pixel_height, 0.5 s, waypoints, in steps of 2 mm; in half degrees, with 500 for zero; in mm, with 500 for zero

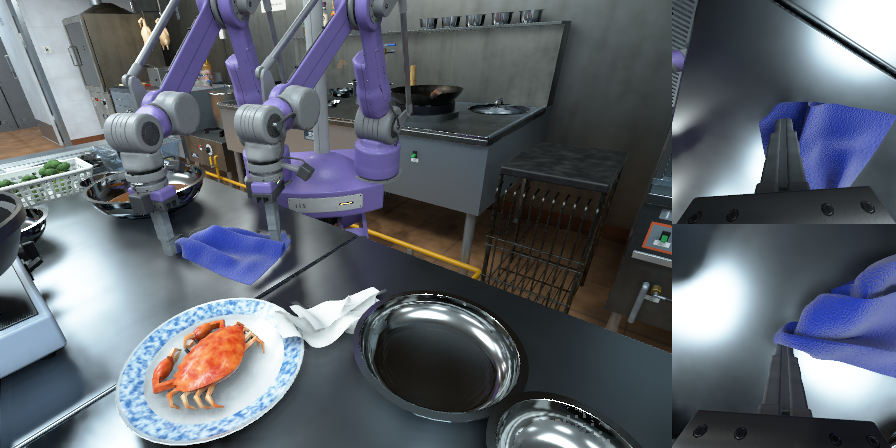R -360 367 628, 0 100 0, 93 0 -37, 0. L -144 367 655, 0 100 0, -16 0 -99, 0. Camera 1181, -2 46 89, 100 5 0

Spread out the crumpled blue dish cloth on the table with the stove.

R166250405500500500500 L295237405500538499500
